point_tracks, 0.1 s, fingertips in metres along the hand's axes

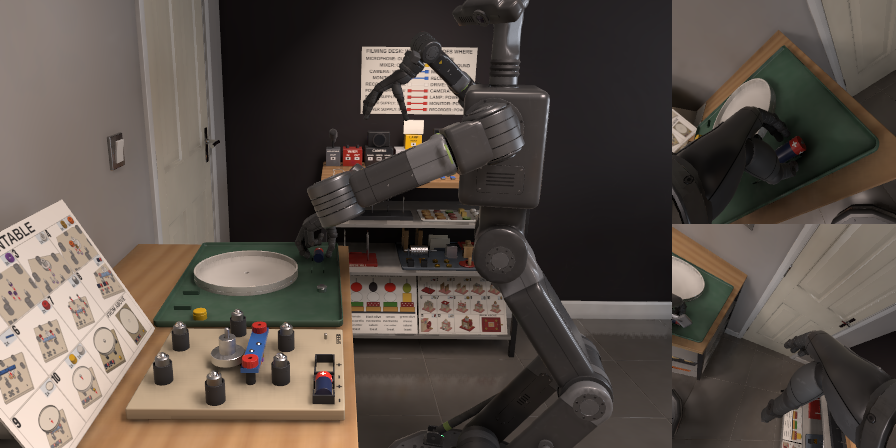R 148 -318 1692, -1 96 28, -97 -8 23, 96, tips 15 -12 123, 21 106 124, 4 106 125, -13 107 122, -28 104 102. L -48 75 1509, -1 96 28, 100 1 2, 40, tips 15 -20 125, 24 -74 125, 7 -75 125, -10 -41 66, -21 -39 59. Base. Camera 524, 1 -96 -28
0: (386.6, 73.2, 1.658)
1: (404.7, 115.9, 1.679)
2: (365.8, 114.5, 1.705)
3 thumb: (0.015, -0.012, 0.123)
4 index: (0.021, 0.106, 0.124)
5 middle: (0.004, 0.106, 0.125)
6 ring: (-0.013, 0.107, 0.122)
7 little: (-0.028, 0.104, 0.102)
10: (317.0, 207.5, 1.475)
11: (328.3, 251.7, 1.509)
12: (305.6, 251.6, 1.508)
13 thumb: (0.015, -0.020, 0.125)
14 index: (0.024, -0.074, 0.125)
15 middle: (0.007, -0.075, 0.125)
16 ring: (-0.010, -0.041, 0.066)
17 little: (-0.021, -0.039, 0.059)
base: (0.000, 0.000, 0.000)

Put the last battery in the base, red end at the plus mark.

10: (317.1, 207.6, 1.476)
11: (327.9, 251.7, 1.510)
12: (306.2, 251.6, 1.509)
13 thumb: (0.015, -0.023, 0.125)
14 index: (0.024, -0.072, 0.125)
15 middle: (0.007, -0.072, 0.125)
